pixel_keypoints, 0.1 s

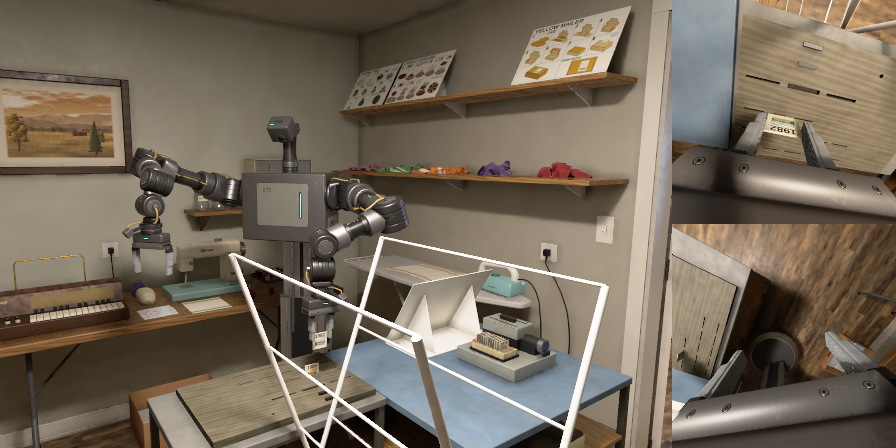R -588 148 1539, 0 99 14, -95 -4 30, 110. L -47 341 1466, -2 99 12, -83 5 -55, 49. Base. Camera 1502, 0 -99 -14

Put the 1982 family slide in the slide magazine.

R316512500 L505606505495665507511660503 B500500500
